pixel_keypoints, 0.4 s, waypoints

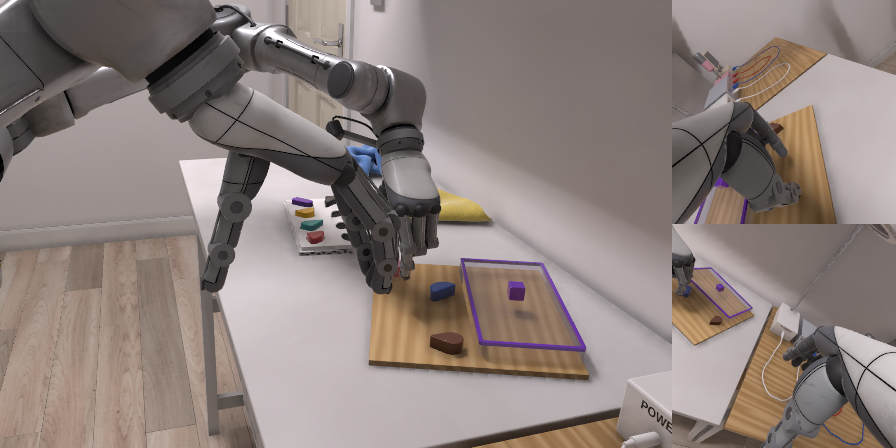R -32 34 492, -3 93 37, 99 -3 14, 104, tips 9 -10 133, 25 112 135, 7 113 135, -11 113 131. L 86 51 879, -3 94 34, -25 -33 91, 22, tips 14 -24 134, 16 -78 135, 7 -47 80, -11 -44 71. Base. Camera 1235, 2 -93 -37

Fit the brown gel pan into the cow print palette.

R458332499376570499536560499i500500500r500500500 L627483355613615364621637361t500500500i500500501m500500500r500500499 B500500500
